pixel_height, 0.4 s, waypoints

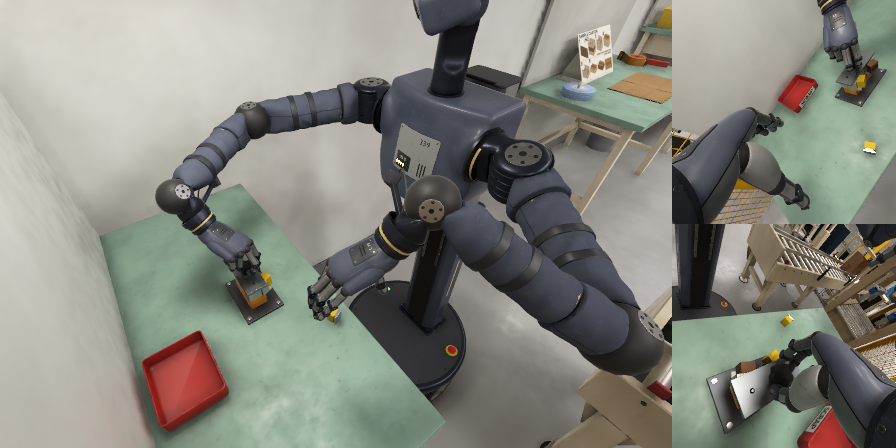R -233 615 527, -1 100 0, 95 1 -30, 24, tips 16 31 124, 25 69 125, 5 69 125, -10 43 56, -22 42 51. L 18 475 340, 0 100 0, 98 0 19, 96, tips 15 12 123, 21 -106 124, 4 -106 125, -13 -107 122, -28 -104 102. Base. Camera 737, -1 68 74, 100 1 0

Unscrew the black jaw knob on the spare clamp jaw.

R242264124500500499537t499477500i498517500m501515500r501498504l500499504 L349294262 B500500500
